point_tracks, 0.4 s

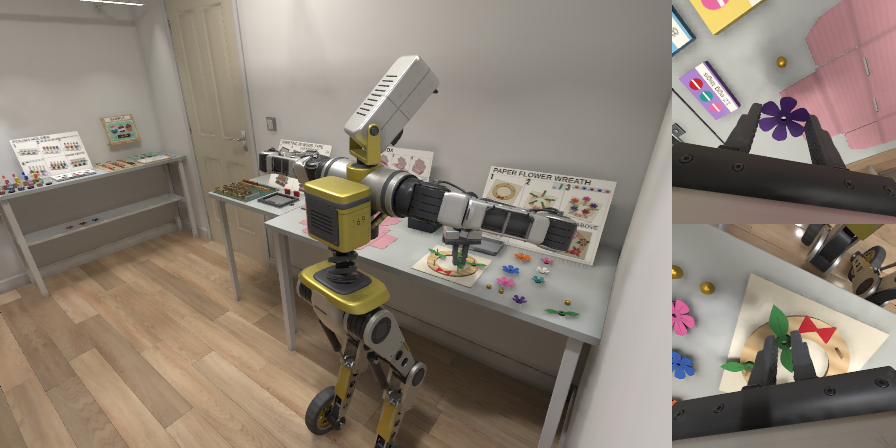R 411 124 1196, 4 92 40, -100 1 7, 17. L -103 -118 1735, 4 91 40, 16 39 -91, 52. Base. Camera 672, -4 -91 -40
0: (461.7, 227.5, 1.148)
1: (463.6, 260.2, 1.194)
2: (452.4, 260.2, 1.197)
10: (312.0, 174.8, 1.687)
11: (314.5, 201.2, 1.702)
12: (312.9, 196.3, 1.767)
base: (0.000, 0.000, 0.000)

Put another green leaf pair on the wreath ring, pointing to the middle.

0: (461.2, 228.8, 1.151)
1: (461.6, 261.4, 1.198)
2: (453.4, 261.4, 1.200)
10: (312.0, 174.8, 1.687)
11: (314.4, 200.9, 1.707)
12: (313.0, 196.7, 1.763)
